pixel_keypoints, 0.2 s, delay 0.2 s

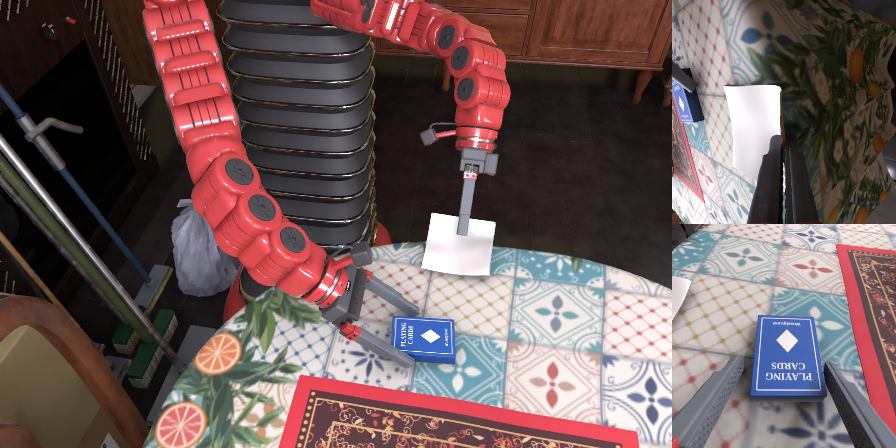R 106 162 828, 79 52 31, -19 70 -69, 79. L 221 8 978, -12 99 10, 21 -7 97, 2. Camera 717, -5 -71 -70

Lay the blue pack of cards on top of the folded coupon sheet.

R507603500572632490568694510 L634403500625504497625506503
